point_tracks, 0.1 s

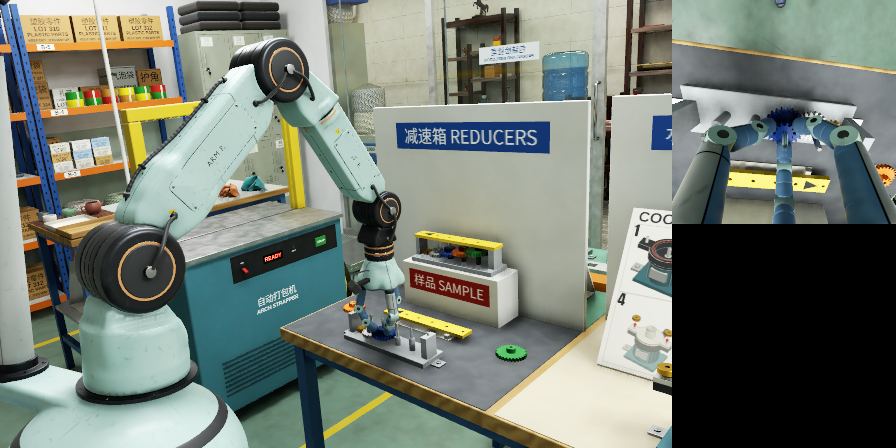R 99 211 1182, 7 97 24, -35 -20 91, 22, tips 0 -19 146, 17 10 147, -17 10 147. Base. Camera 553, -9 -96 -25
0: (379.3, 269.8, 1.153)
1: (386.9, 327.9, 1.162)
2: (378.3, 320.5, 1.201)
3: (0.000, -0.019, 0.146)
4: (0.017, 0.010, 0.147)
5: (-0.017, 0.010, 0.147)
base: (0.000, 0.000, 0.000)

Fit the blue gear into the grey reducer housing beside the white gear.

0: (378.8, 262.2, 1.149)
1: (386.7, 320.9, 1.157)
2: (377.4, 313.2, 1.199)
3: (0.000, -0.021, 0.146)
4: (0.019, 0.011, 0.147)
5: (-0.019, 0.011, 0.147)
